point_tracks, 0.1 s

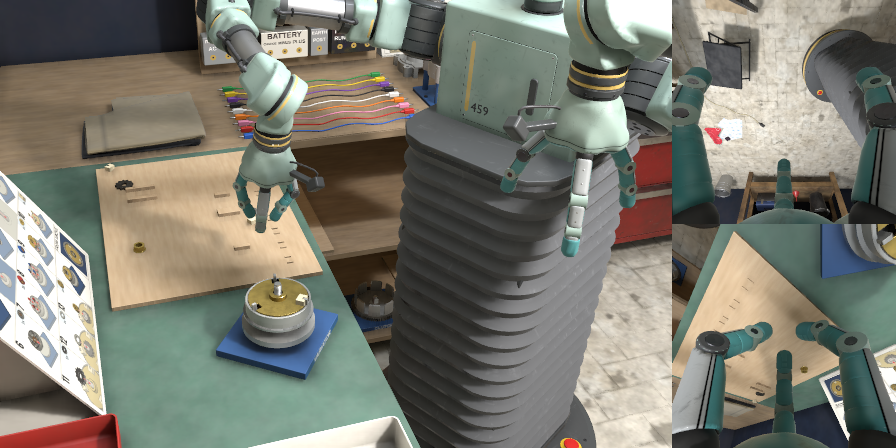R -124 -13 1279, -15 76 63, -87 20 -46, 29, tips 0 -22 147, 19 11 147, -19 12 146. L 278 -20 904, -2 84 54, -73 -38 56, 142, tips 0 82 147, 71 -41 147, -71 -41 147. Base. Camera 1601, 2 -84 -54
0: (268.5, 157.5, 1.203)
1: (274.5, 212.7, 1.290)
2: (248.2, 218.3, 1.267)
3: (0.000, -0.022, 0.147)
4: (0.019, 0.011, 0.147)
5: (-0.019, 0.012, 0.146)
10: (587.6, 114.1, 0.839)
11: (508.9, 182.2, 0.950)
12: (631.9, 232.7, 0.858)
13: (0.000, 0.082, 0.147)
14: (0.071, -0.041, 0.147)
15: (-0.071, -0.041, 0.147)
base: (0.000, 0.000, 0.000)

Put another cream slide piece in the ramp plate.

0: (265.8, 153.3, 1.283)
1: (268.0, 202.8, 1.374)
2: (242.5, 205.5, 1.354)
3: (0.000, -0.022, 0.146)
4: (0.019, 0.011, 0.146)
5: (-0.019, 0.012, 0.147)
10: (587.4, 114.3, 0.839)
11: (508.9, 182.5, 0.950)
12: (631.8, 232.9, 0.858)
